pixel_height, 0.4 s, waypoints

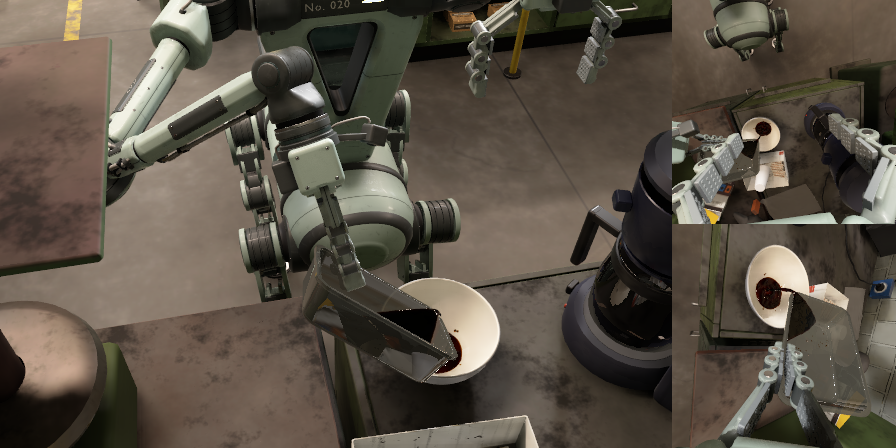R 15 639 513, 31 79 -53, 10 -58 -81, 2. L 218 466 643, 0 100 0, 98 0 19, 116. Camera 784, 0 73 68, 100 0 0

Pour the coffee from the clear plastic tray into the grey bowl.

R351272147497497504498 L531084319
